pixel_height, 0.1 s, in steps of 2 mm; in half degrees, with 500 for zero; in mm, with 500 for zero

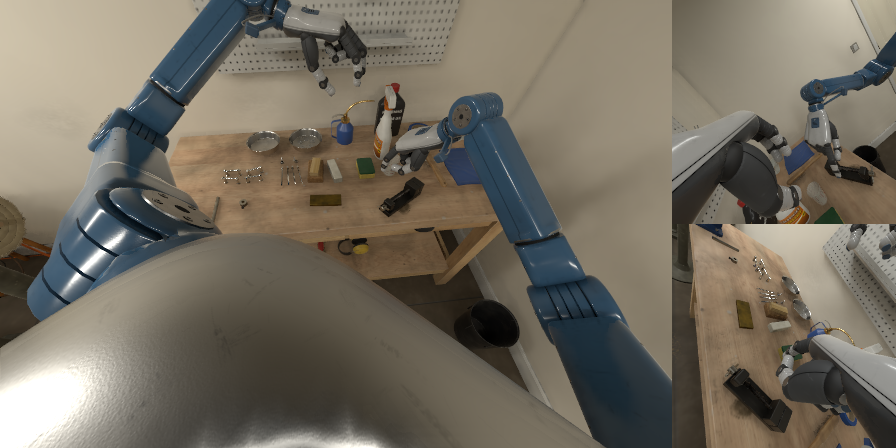R 243 536 571, 17 99 3, -72 10 69, 0, tips 46 111 134, 41 156 172, 7 57 91, -14 54 84, -31 53 77. L 20 301 689, 41 91 -3, -91 41 6, 54, tips 21 -28 177, 34 -104 178, 9 -104 178, -14 -57 94, -30 -55 84. Camera 1558, 0 82 57, 100 0 0

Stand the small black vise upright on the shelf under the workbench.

R409174508498509511500t501500500i501500500m500500500r500500500l500500500 L342082629500500500501t500499500i500501500m500500500r500500499l500499499
